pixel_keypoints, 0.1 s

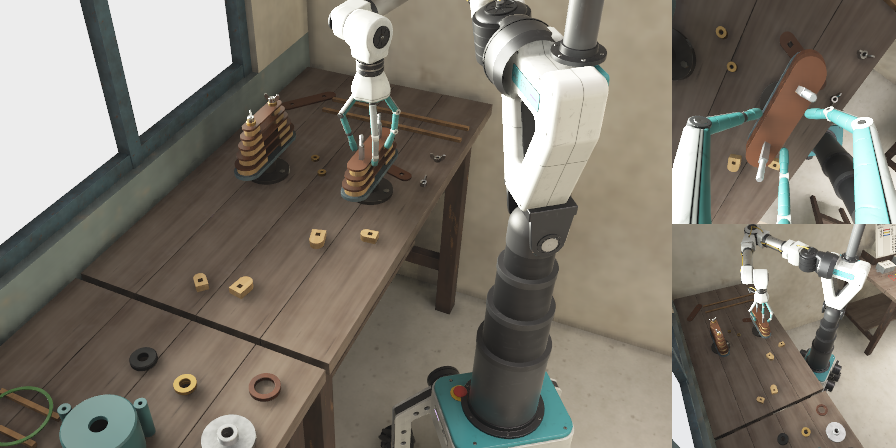R 84 -170 1678, 5 77 63, 90 24 -36, 75, tips 0 -44 199, 38 22 199, -39 22 200. Base. Camera 1051, -3 -78 -63

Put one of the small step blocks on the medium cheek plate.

R534318498515380499556392497t500500500i500500500m500500500
